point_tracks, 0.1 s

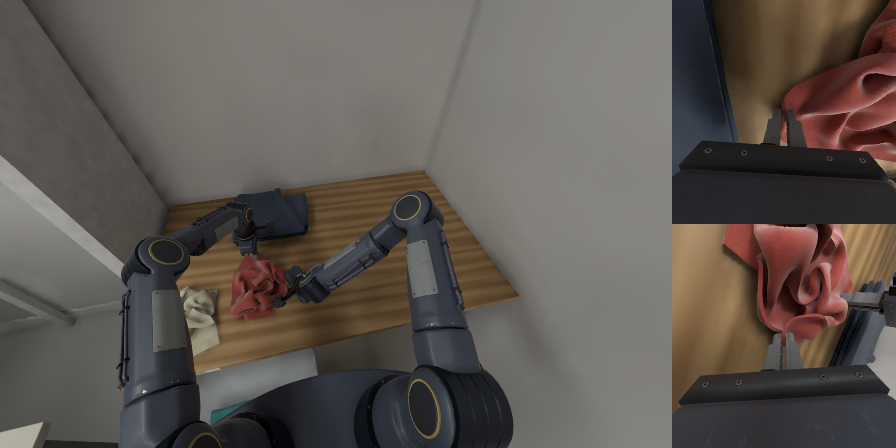R -154 202 863, -45 17 87, -53 -84 -11, 4. L -303 117 952, 0 67 74, 13 73 -67, 8. Base. Head -12 48. Camera 1602, 0 -67 -74
0: (301.6, 283.6, 0.758)
1: (291.6, 285.2, 0.864)
2: (287.7, 279.3, 0.861)
10: (246.0, 233.6, 0.863)
11: (254.1, 257.1, 0.942)
12: (254.7, 251.1, 0.961)
base: (0.000, 0.000, 0.000)
head: (-0.210, 0.838)

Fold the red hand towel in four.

0: (301.9, 284.0, 0.759)
1: (292.0, 285.7, 0.865)
2: (287.8, 279.5, 0.862)
10: (246.1, 234.5, 0.865)
11: (254.2, 257.4, 0.946)
12: (254.7, 252.4, 0.962)
head: (-0.211, 0.840)
